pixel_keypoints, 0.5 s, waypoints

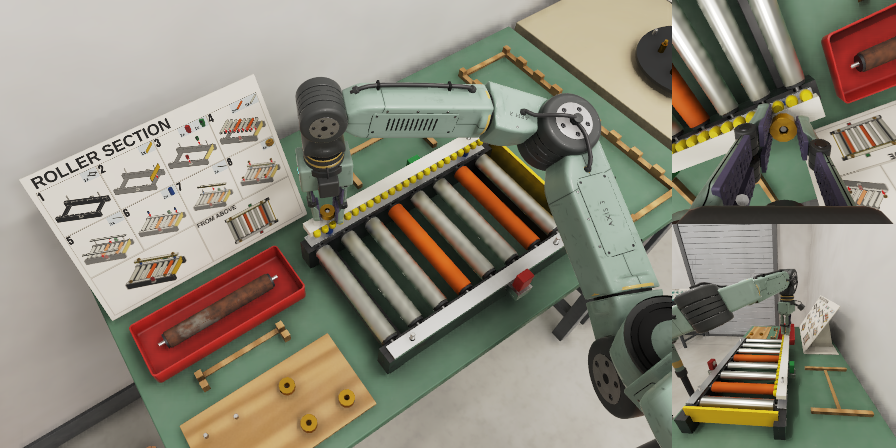R -16 -25 1004, 2 55 84, -98 16 -8, 25. Base. Camera 1815, -2 -55 -84

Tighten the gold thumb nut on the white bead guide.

R488413500497486491483468509 B500500500
